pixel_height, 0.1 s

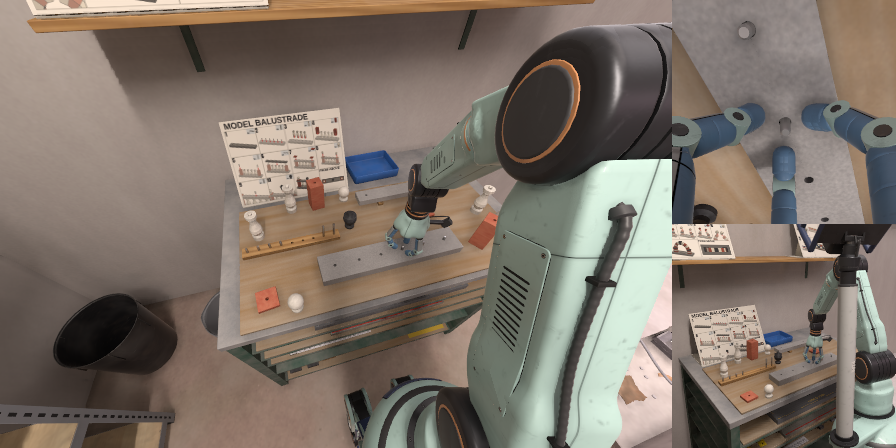R 205 587 407, 0 100 0, -56 0 -83, 31, tips 0 -24 146, 20 11 146, -20 12 146. Base. Head -14 50. Camera 646, 0 77 64, 100 0 0

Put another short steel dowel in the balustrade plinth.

R404240080500500500501t500500500i501500500m499500500 B500500500 E500500
